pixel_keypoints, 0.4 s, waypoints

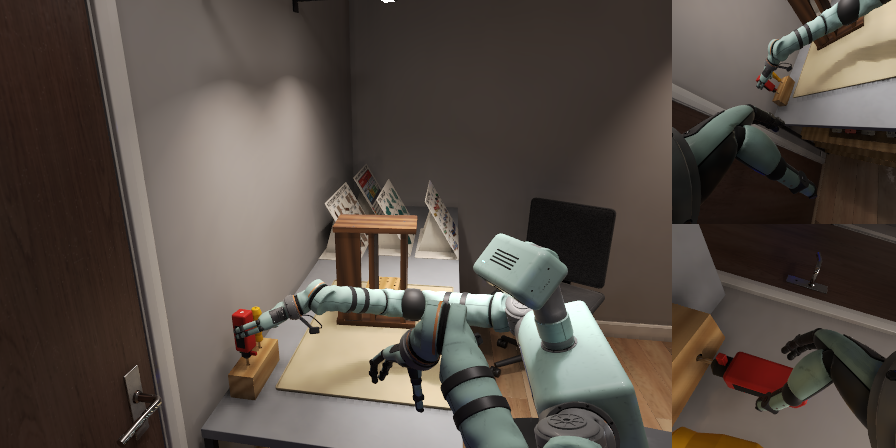R -225 276 1260, -75 38 55, -56 9 -82, 68, tips 12 -1 104, 18 80 105, 4 80 105. L 108 288 837, 1 94 34, 61 27 -74, 81, tips 12 11 103, 18 -87 105, 4 -90 106. Base. Camera 821, -4 -95 -31

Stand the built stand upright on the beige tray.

R463624471440638471418650474t500500500i500500499m501500500 L565653498t500500500i500498500m500500500 B500500500
